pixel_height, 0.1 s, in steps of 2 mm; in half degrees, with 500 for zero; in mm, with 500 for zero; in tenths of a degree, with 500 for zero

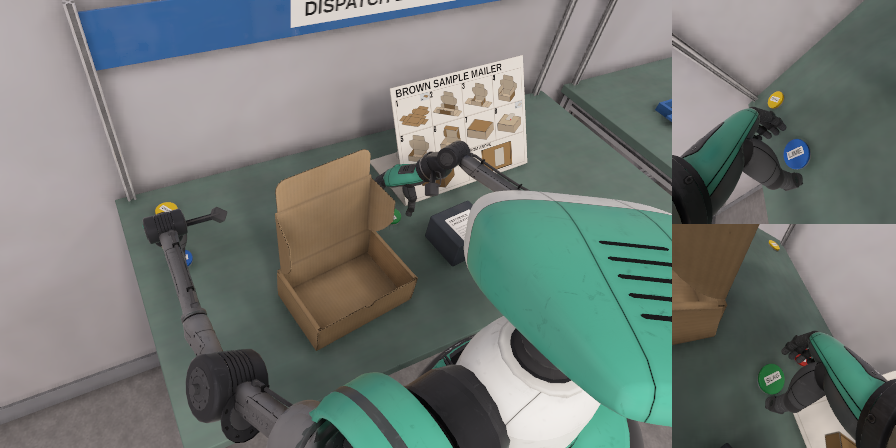R 200 910 884, -1 100 0, -93 -1 36, 74, tips 15 3 125, 21 91 126, 4 91 125, -13 92 122, -28 92 108. L -290 909 721, 0 100 1, 40 1 -92, 74, tips 15 -2 124, 21 -91 125, 4 -91 125, -13 -92 122, -27 -90 109. Base. Camera 1834, 5 74 67, 100 -7 0

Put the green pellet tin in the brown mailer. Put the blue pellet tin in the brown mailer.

R390210453501500502501t500500500i500500500m500500500r500500500l500501500 L179252454502500501501t500500500i500500500m500500500r500500500l499496498 B500500500
